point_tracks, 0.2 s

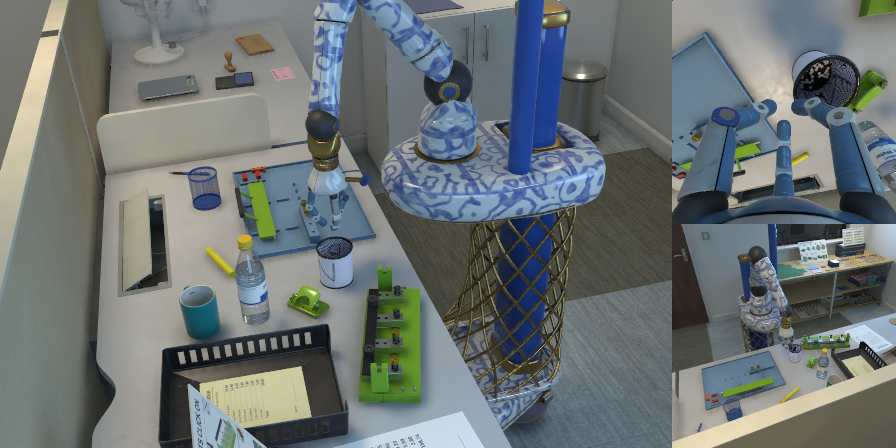R -11 -7 1825, 7 84 54, -66 44 -61, 21, tips 0 -18 147, 16 9 146, -16 9 147. Base. Camera 1106, -6 -84 -54
0: (326.2, 175.7, 1.760)
1: (335.9, 216.2, 1.837)
2: (324.5, 223.8, 1.812)
3: (0.000, -0.018, 0.147)
4: (0.016, 0.009, 0.146)
5: (-0.016, 0.009, 0.147)
base: (0.000, 0.000, 0.000)

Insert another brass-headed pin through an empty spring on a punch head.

0: (317.4, 164.4, 1.810)
1: (327.7, 204.5, 1.885)
2: (314.8, 211.0, 1.864)
3: (0.000, -0.019, 0.147)
4: (0.016, 0.010, 0.147)
